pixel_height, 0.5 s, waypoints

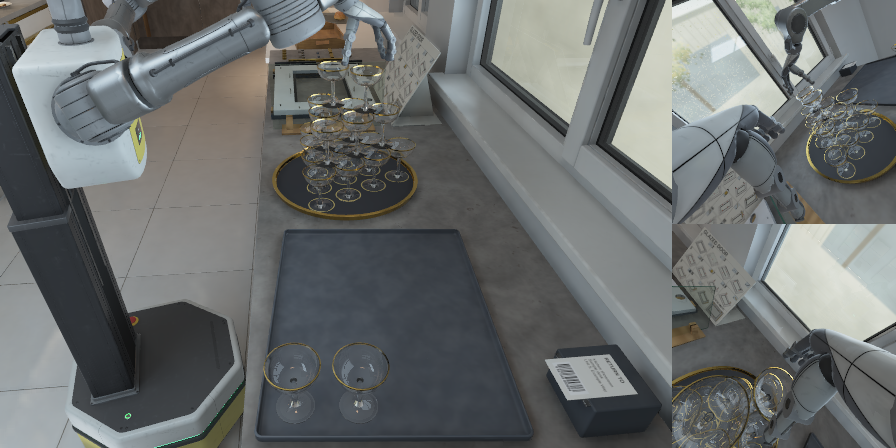R 76 343 1231, 0 100 0, 91 0 41, 104, tips 9 -10 133, 25 110 136, 6 113 136, -11 113 132. L -211 319 1480, 28 95 -13, -87 31 38, 104, tips 9 10 133, 25 -112 135, 6 -113 135, -11 -113 131. Base. Camera 704, 0 58 81, 100 0 0

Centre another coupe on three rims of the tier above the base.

R364069374499527501499t500500500i500502499m500500500r500499500 L264024384500500500500i500500500m500500500 B500500500
